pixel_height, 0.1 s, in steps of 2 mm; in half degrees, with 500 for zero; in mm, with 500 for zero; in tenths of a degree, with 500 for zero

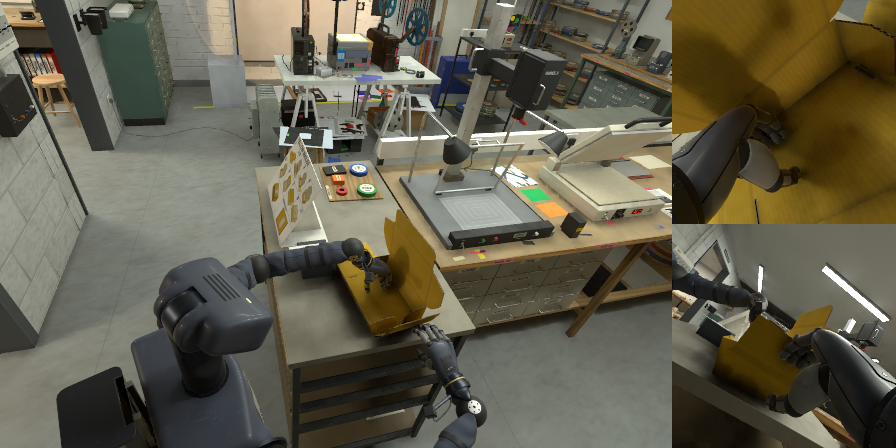R 308 923 616, -32 53 79, -19 -85 49, 53, tips 15 13 124, 21 81 126, 4 81 126, -12 81 122, -28 83 110. L 216 980 861, 1 100 -1, -94 0 -33, 44, tips 15 -17 124, 21 -76 126, 4 -76 125, -12 -77 121, -27 -79 109. Base. Camera 1860, 5 63 77, 100 -8 0

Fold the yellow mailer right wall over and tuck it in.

R417341468500500500501t500501500i500500500m500500500r500500500l500500500 L375288437500500500500t500500501i500500500m500500500r500500500l500500500 B500500500
